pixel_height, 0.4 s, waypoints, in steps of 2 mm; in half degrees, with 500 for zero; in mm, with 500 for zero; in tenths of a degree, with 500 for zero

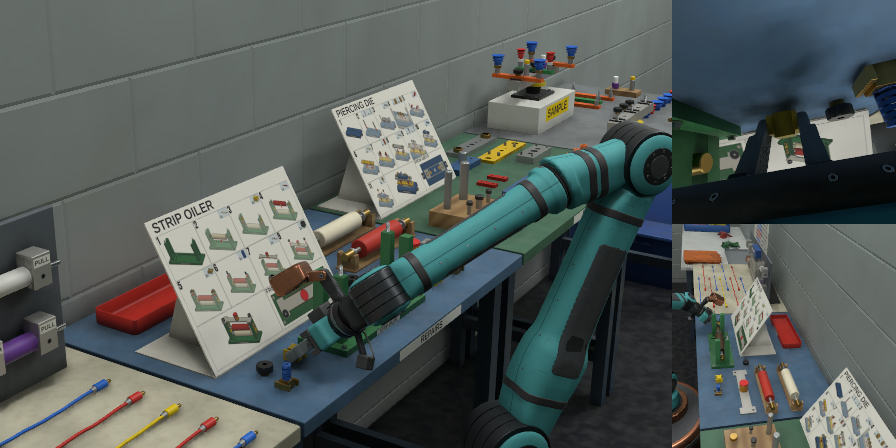R -64 878 1751, -63 67 40, -53 0 -85, 30. Base. Camera 1724, 0 34 94, 100 0 0

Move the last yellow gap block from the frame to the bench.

R298354419500500500513
